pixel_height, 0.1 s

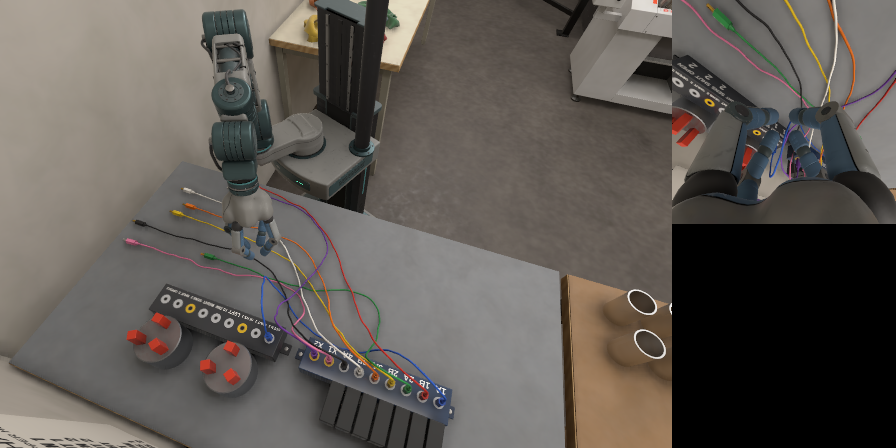R -176 665 383, 0 95 -30, 94 -10 -31, 27, tips 0 -23 158, 23 0 158, 0 23 158, -22 0 157. Base. Camera 806, 2 83 56, 100 -2 0

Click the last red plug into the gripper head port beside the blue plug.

R252223142518488514501i500500500m500500500r500500500 B500500500
